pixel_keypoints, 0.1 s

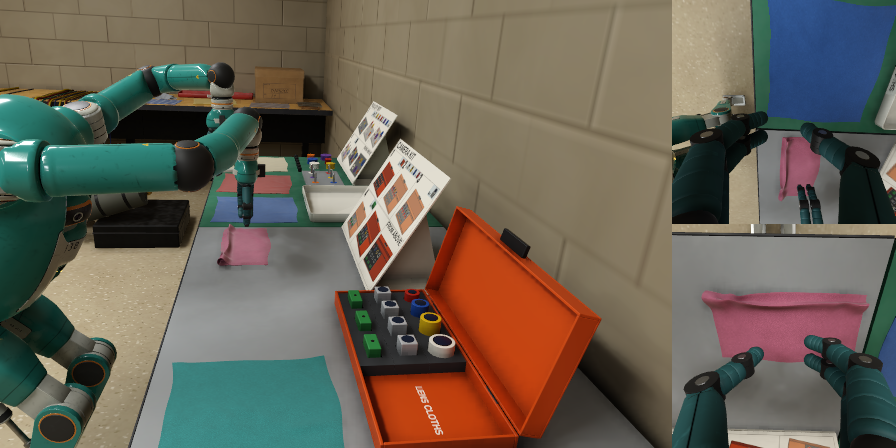R -226 -21 1307, -6 94 33, -20 -34 92, 44, tips 0 -31 146, 12 30 147, -12 30 147. L -322 -184 1498, -4 94 33, 99 -1 15, 36, tips 0 27 145, 12 -26 146, -12 -26 146. Base. Camera 518, 5 -94 -34

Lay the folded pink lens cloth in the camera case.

R411417502411493499410479505t500500500i500500500m500500500 L387339502399402503377401502t500500500i500500500m500500500 B500500500
